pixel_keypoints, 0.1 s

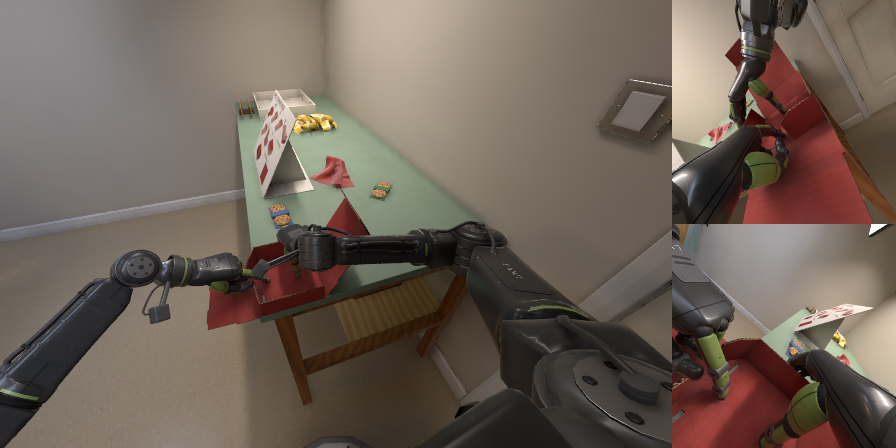R -121 85 635, -14 57 81, -46 -76 46, 92, tips 15 -6 125, 21 100 125, 4 101 125, -12 101 122, -28 101 104. L -232 164 598, 19 64 75, -85 49 -21, 0, tips 32 -78 94, 29 -110 121, 5 -40 64, -9 -37 58, -22 -37 55. Base. Camera 1371, 0 -75 -66

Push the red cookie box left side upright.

R454514509463578506446523510t500498500i500499501m500500500r500500500l500500500 L381563508403603505410597506t500500500i500511504m500500500r500500501l501500501
